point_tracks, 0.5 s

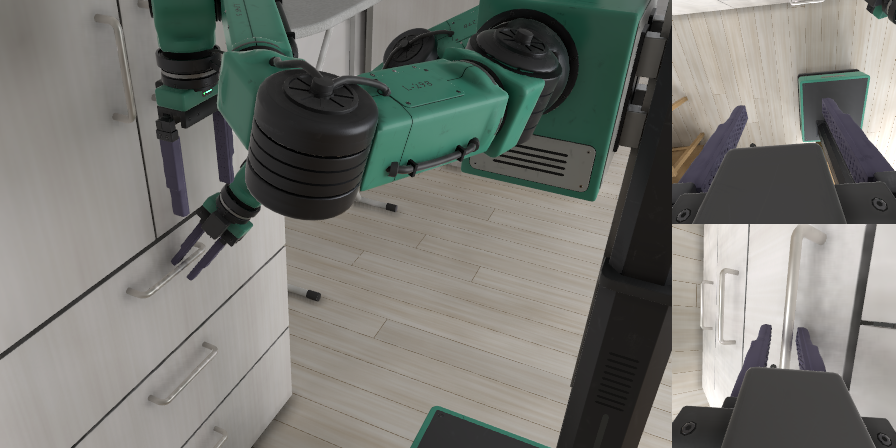R -256 71 1163, -63 67 39, -73 -69 2, 26. L -160 -43 826, 0 85 53, 46 -47 75, 80. Camera 1369, 0 -85 -53
0: (224.7, 217.1, 1.115)
1: (195.1, 273.8, 1.162)
2: (175.6, 255.3, 1.163)
10: (192.3, 93.9, 0.762)
11: (227.2, 170.5, 0.863)
12: (177.1, 206.1, 0.788)

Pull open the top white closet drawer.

0: (225.5, 216.0, 1.115)
1: (195.8, 272.7, 1.162)
2: (176.4, 254.2, 1.163)
10: (192.6, 93.8, 0.762)
11: (227.3, 170.4, 0.863)
12: (177.2, 206.0, 0.788)
